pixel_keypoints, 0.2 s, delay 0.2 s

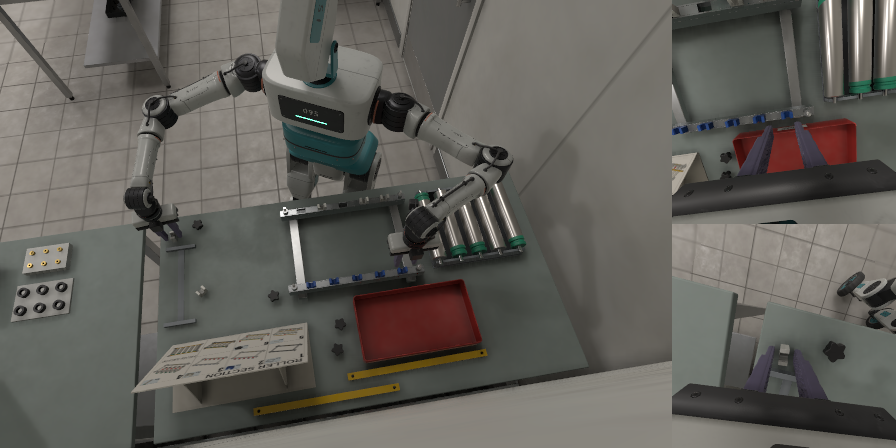R -565 38 1375, 1 43 90, 97 -23 11, 35. L 204 108 1176, 1 43 90, 99 -14 6, 40. Base. Camera 2127, -1 -43 -90

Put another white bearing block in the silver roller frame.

R323492500333516501341514499 B500500500
